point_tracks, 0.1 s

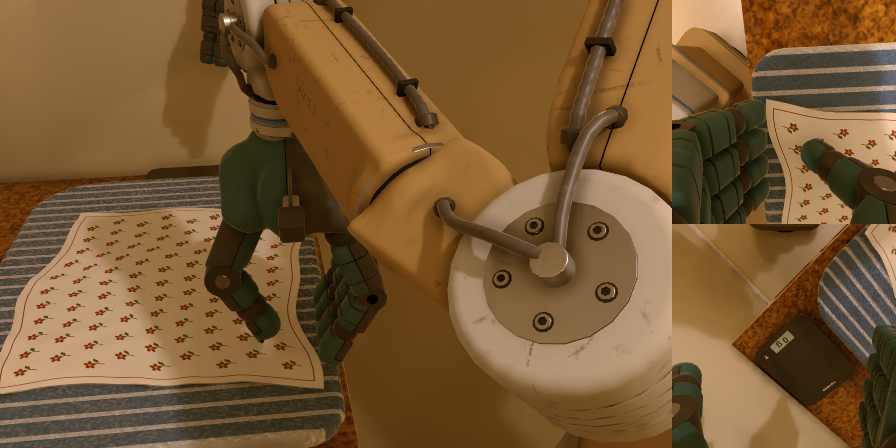R -91 -274 1066, 2 89 46, -62 37 -69, 156, tips 0 -96 181, 43 93 184, 14 93 184, -14 93 184, -43 93 184. L -35 81 662, 2 88 47, -100 5 -6, 32, tips 0 30 181, 43 -27 184, 14 -27 184, -14 -27 184, -43 -27 184. Camera 515, -1 -89 -46
0: (268.7, -49.2, 1.010)
1: (312.1, 26.1, 1.127)
2: (230.4, 49.4, 1.005)
3: (0.000, -0.096, 0.181)
4: (0.043, 0.093, 0.184)
5: (0.014, 0.093, 0.184)
6: (-0.014, 0.093, 0.184)
7: (-0.043, 0.093, 0.184)
10: (290.3, 193.2, 0.606)
11: (268.2, 313.3, 0.660)
12: (324.5, 309.9, 0.663)
13: (0.000, 0.030, 0.181)
14: (0.043, -0.027, 0.184)
15: (0.014, -0.027, 0.184)
16: (-0.014, -0.027, 0.184)
17: (-0.043, -0.027, 0.184)

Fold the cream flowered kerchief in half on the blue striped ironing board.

0: (268.8, -49.3, 1.010)
1: (312.0, 26.1, 1.126)
2: (230.4, 49.2, 1.005)
10: (290.1, 203.7, 0.610)
11: (268.0, 322.1, 0.665)
12: (324.0, 318.7, 0.668)
